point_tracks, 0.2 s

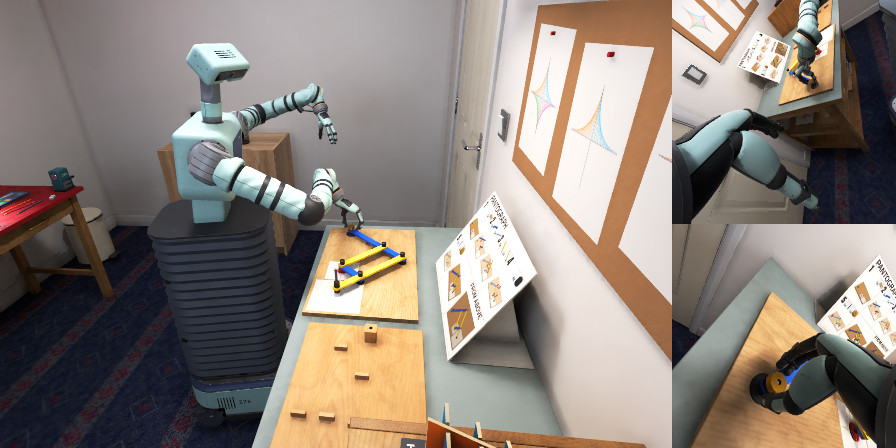R 61 7 1453, 5 89 46, 90 16 -40, 36, tips 12 14 105, 18 62 106, 3 62 105. L -41 -367 1698, 5 88 47, -57 -36 74, 81, tips 13 10 103, 18 -89 104, 3 -90 105. Base. Camera 734, -5 -88 -46
0: (350.3, 195.1, 1.397)
1: (344.5, 223.6, 1.464)
2: (358.2, 226.0, 1.441)
3: (0.012, 0.014, 0.105)
4: (0.018, 0.062, 0.106)
5: (0.003, 0.062, 0.105)
10: (323.9, 110.3, 1.642)
11: (319.3, 136.1, 1.735)
12: (332.1, 140.8, 1.660)
13: (0.013, 0.010, 0.103)
14: (0.018, -0.089, 0.104)
15: (0.003, -0.090, 0.105)
base: (0.000, 0.000, 0.000)

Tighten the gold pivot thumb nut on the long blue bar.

0: (350.3, 195.1, 1.397)
1: (344.3, 223.5, 1.464)
2: (358.4, 226.0, 1.441)
3: (0.013, 0.014, 0.105)
4: (0.017, 0.064, 0.106)
5: (0.003, 0.064, 0.105)
10: (323.8, 110.3, 1.641)
11: (319.2, 136.1, 1.735)
12: (332.0, 140.7, 1.660)
